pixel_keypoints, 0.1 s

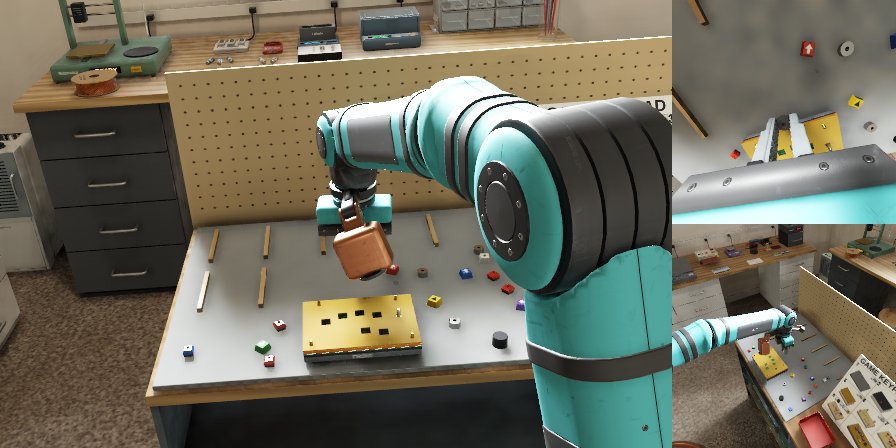R 35 70 1108, 7 87 49, 100 -2 -9, 17. Base. Camera 1412, -6 -87 -49

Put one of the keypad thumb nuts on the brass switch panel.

R488481477483585476505581480 B500500500
